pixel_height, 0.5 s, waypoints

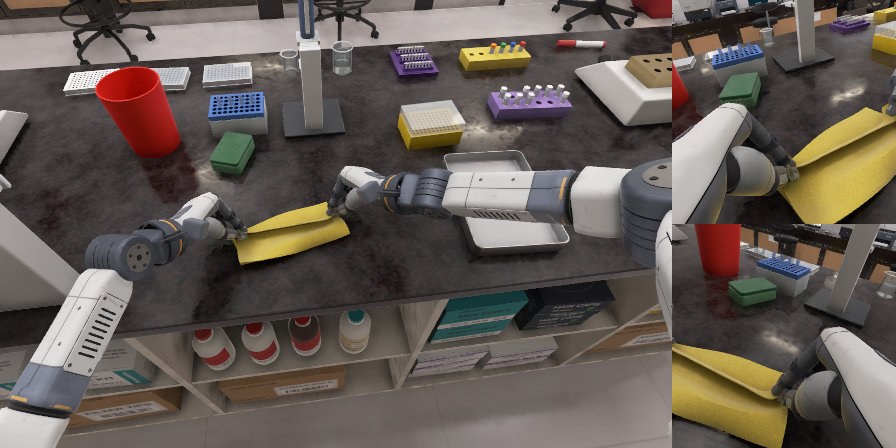R -7 537 437, -52 85 -3, -35 -18 92, 0, tips 7 46 123, 17 47 124, 6 45 63, -10 42 56, -22 42 51. L -171 538 392, 49 85 20, 8 19 -98, 0, tips 14 -40 126, 17 -50 125, 6 -45 63, -10 -43 56, -22 -42 51. Camera 564, 0 80 60, 100 0 0

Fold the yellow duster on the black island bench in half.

R330205031500500500517t510477501i498524501m500498508r500498509l500498505 L237225030500500500517t501516498i497479500m500501511r500502506l501503507
